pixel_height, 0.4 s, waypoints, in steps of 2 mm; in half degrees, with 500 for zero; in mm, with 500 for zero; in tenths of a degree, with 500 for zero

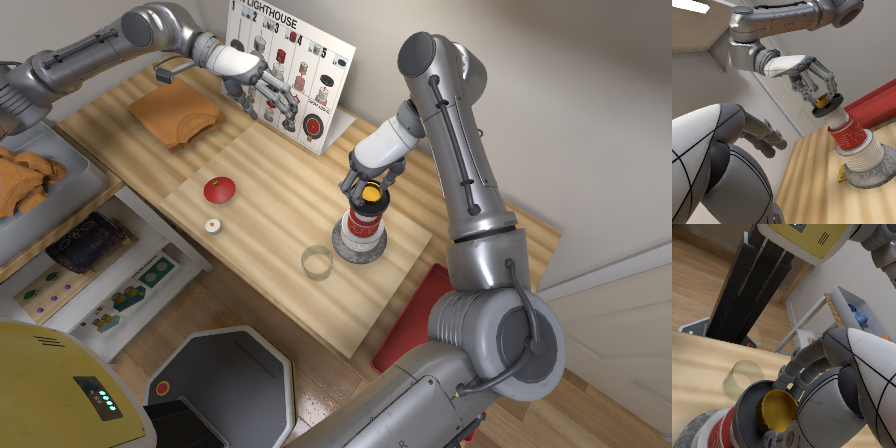R 83 499 314, 1 100 -1, -91 0 -41, 38, tips 14 24 134, 26 78 135, 6 79 134, -11 44 67. L -128 491 502, 44 88 -16, -83 47 30, 99, tips 9 7 133, 26 -109 135, 7 -109 135, -11 -43 71. Base. Camera 1537, 3 90 44, 100 -3 0

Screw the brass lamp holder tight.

R371192516501591500485t502529492i498484496m500484496r500501495 L269113523500500500499t500500500i500501500m500500500r500499500 B500500500
